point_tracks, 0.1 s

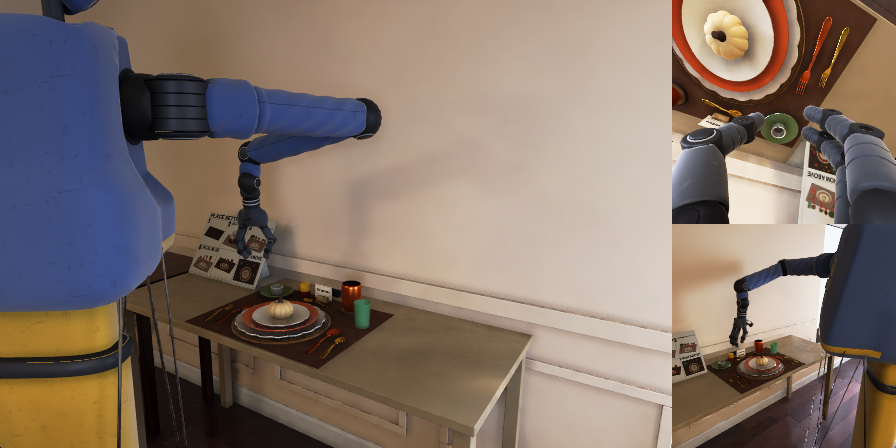R -287 103 1705, 3 94 35, -97 -5 24, 50, tips 0 -37 177, 15 35 178, -15 36 179. Base. Camera 676, 0 -98 -21
0: (252.2, 220.4, 1.663)
1: (264.4, 252.2, 1.697)
2: (246.4, 250.9, 1.714)
3: (0.000, -0.037, 0.177)
4: (0.015, 0.035, 0.178)
5: (-0.015, 0.036, 0.179)
base: (0.000, 0.000, 0.000)

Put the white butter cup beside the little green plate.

0: (245.2, 219.4, 1.614)
1: (257.8, 252.4, 1.646)
2: (239.3, 251.1, 1.663)
5: (-0.015, 0.035, 0.179)
